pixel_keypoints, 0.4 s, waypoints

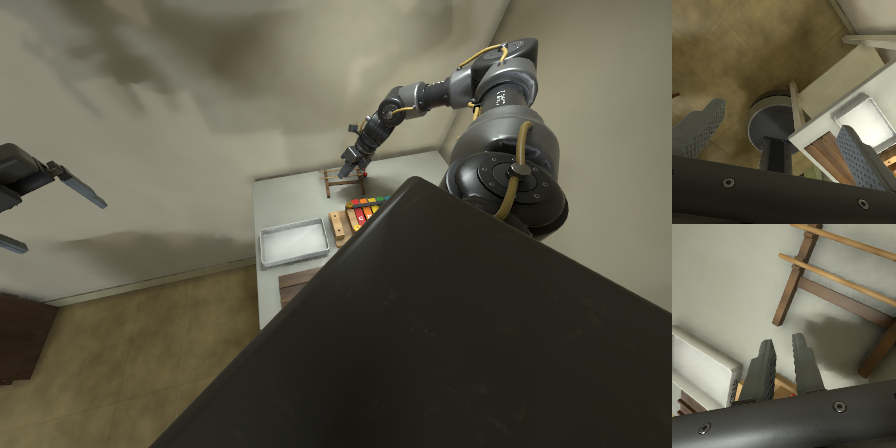R 27 -181 813, -49 51 71, 65 -33 68, 18. L -473 -3 382, 0 54 84, 66 -63 41, 110. Base. Head -49 57. Camera 693, 0 -54 -84

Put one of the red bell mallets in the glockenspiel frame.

R525383539503421528506414529 L134418499 B500500500 E501500
